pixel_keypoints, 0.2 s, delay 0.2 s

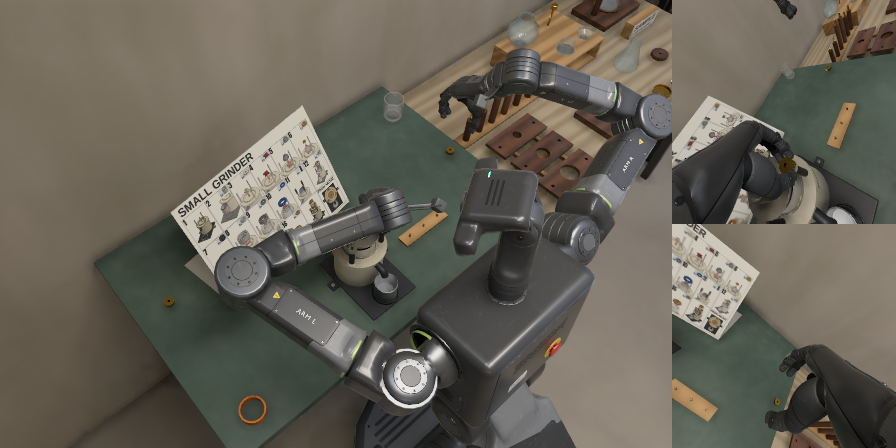R 285 -242 1371, 1 57 82, -71 -57 41, 60, tips 15 9 125, 24 84 126, 6 84 126, -10 40 66, -21 39 60. L 108 -2 1338, 1 57 82, 11 82 -57, 15, tips 16 -31 124, 24 -61 126, 6 -63 125, -10 -40 57, -21 -41 52. Base. Camera 2078, -1 -57 -82

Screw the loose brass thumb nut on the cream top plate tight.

R630284500636357499606329501t500500500i500500500m500500500r500500499l500500500 L549448500545503503546493496t498478492i497513495m499510496r500499499l500500499 B500500500
